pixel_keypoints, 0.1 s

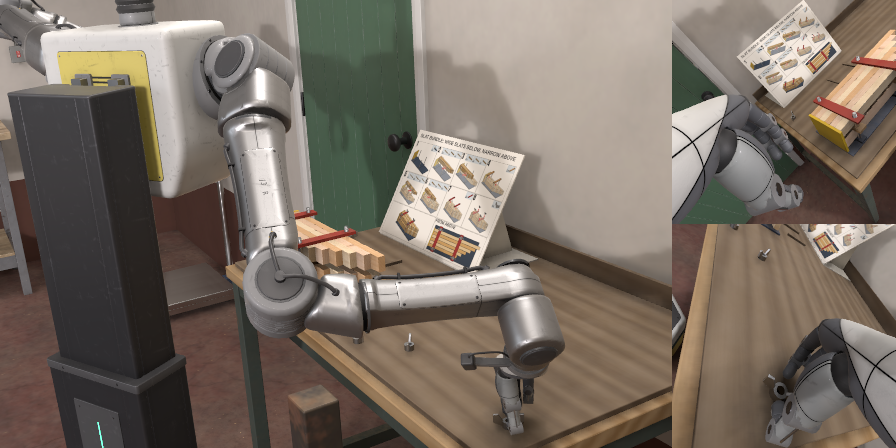R 272 307 1237, 8 95 31, 7 -31 95, 17, tips 16 28 122, 18 74 124, 7 47 80, -11 43 71. L -344 -207 2020, 9 97 21, -99 11 -11, 40, tips 14 -23 135, 24 -79 136, 6 -79 135, -11 -79 132. Base. Camera 716, -8 -95 -31

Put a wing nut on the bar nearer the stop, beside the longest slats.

R671694502673805504670787500t500500501i500500500m500500500r500500501 L359307500351380500378376500t500500500i500500500m500501500 B500500500
